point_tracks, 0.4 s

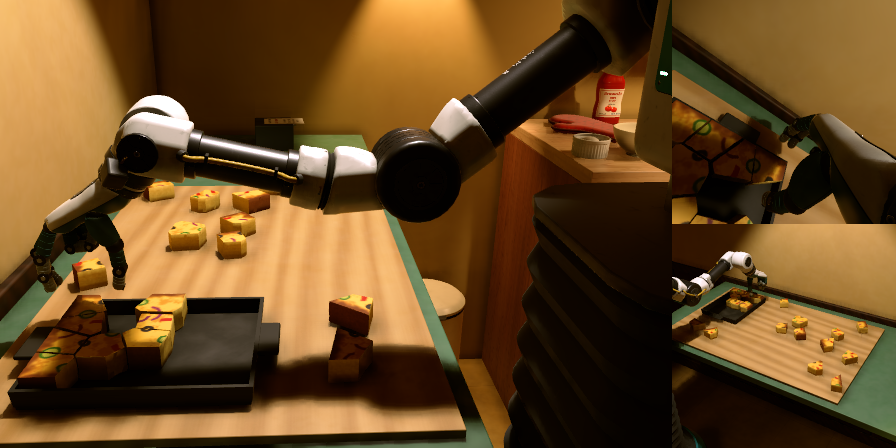R -323 72 796, -2 93 36, -100 -2 0, 69, tips 15 5 124, 24 88 125, 7 88 125, -10 40 65, -22 39 59. Base. Camera 439, 1 -93 -36
0: (71.6, 190.0, 0.753)
1: (118.5, 279.4, 0.796)
2: (49.8, 278.1, 0.796)
3: (0.015, 0.005, 0.124)
4: (0.024, 0.088, 0.125)
5: (0.007, 0.088, 0.125)
6: (-0.010, 0.040, 0.065)
7: (-0.022, 0.039, 0.059)
base: (0.000, 0.000, 0.000)

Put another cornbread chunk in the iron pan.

0: (100.8, 165.7, 0.818)
1: (137.4, 254.2, 0.845)
2: (86.5, 244.0, 0.876)
4: (0.024, 0.089, 0.125)
6: (-0.010, 0.040, 0.066)
